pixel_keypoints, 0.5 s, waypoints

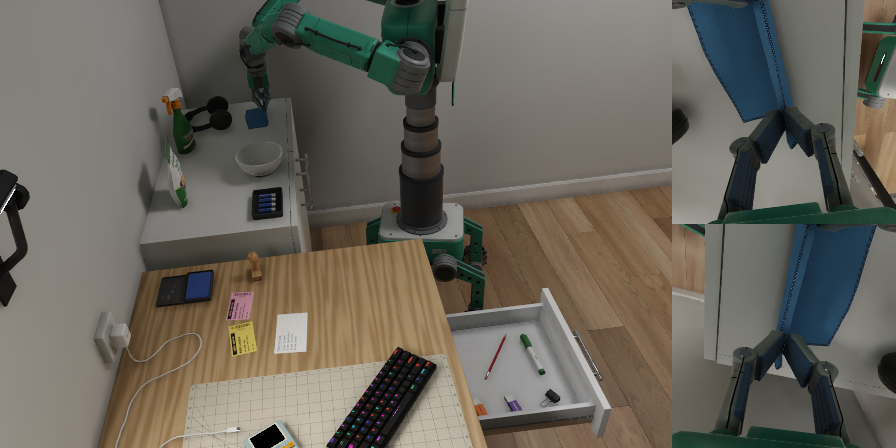R -276 -483 2284, 9 80 60, -99 15 -5, 3. L -263 -425 2204, 9 79 61, 99 -15 5, 3. Base. Camera 1351, -9 -79 -60

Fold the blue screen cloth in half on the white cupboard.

R412277510420322510417322510 L414294511421339510418340510 B500501499
